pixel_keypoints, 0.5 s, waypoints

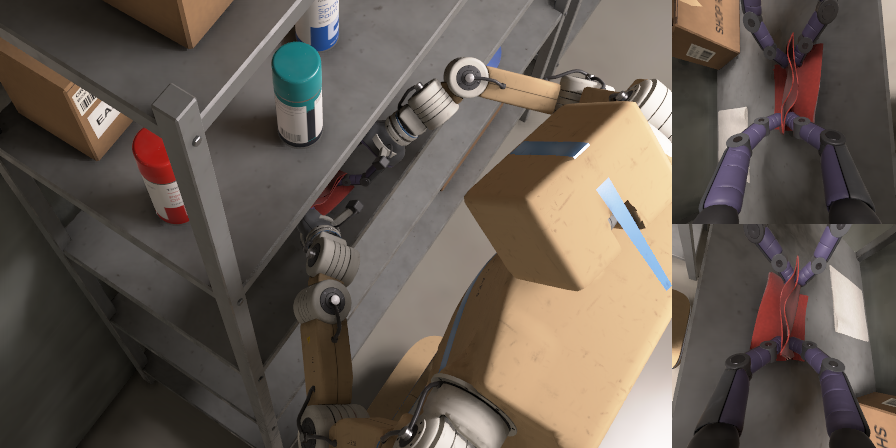R 1 -85 1780, -70 50 50, -69 -65 -31, 0, tips 0 -6 148, 0 11 148. L -50 -28 1734, -19 -37 91, 64 65 40, 0, tips 0 8 147, 0 -7 148. Camera 2578, 0 -40 -91

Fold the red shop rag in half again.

R543372503501434503494423504t500517491i500477489 L470498512467480514459469516t500472483i500539473
